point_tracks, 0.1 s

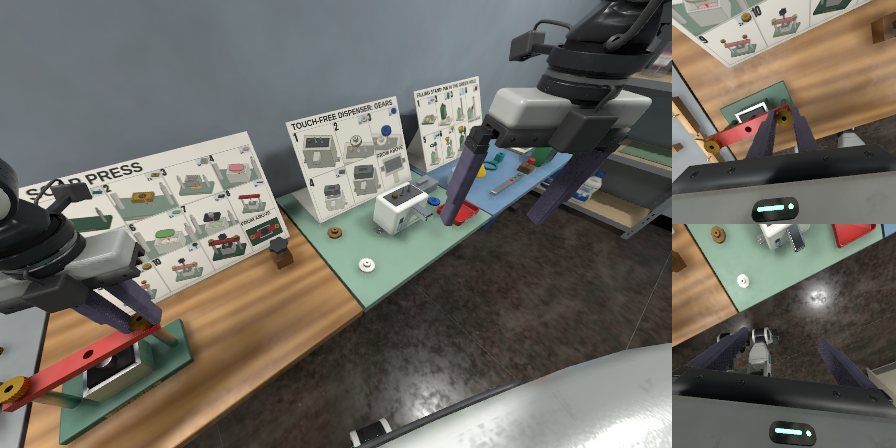R 239 -14 346, 0 72 70, 100 -2 1, 128. L -319 155 370, 0 72 70, 92 -27 28, 29. Base. Camera 1278, 0 -72 -70
0: (542.8, 136.1, 0.262)
1: (444.1, 214.4, 0.344)
2: (540.5, 213.0, 0.347)
10: (82.0, 277.6, 0.286)
11: (156.2, 312.3, 0.377)
12: (121.6, 323.9, 0.364)
base: (0.000, 0.000, 0.000)

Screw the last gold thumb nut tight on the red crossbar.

0: (542.9, 136.0, 0.261)
1: (444.1, 214.5, 0.344)
2: (540.6, 213.0, 0.346)
10: (81.7, 278.8, 0.286)
11: (145.1, 319.1, 0.370)
12: (132.9, 318.6, 0.370)
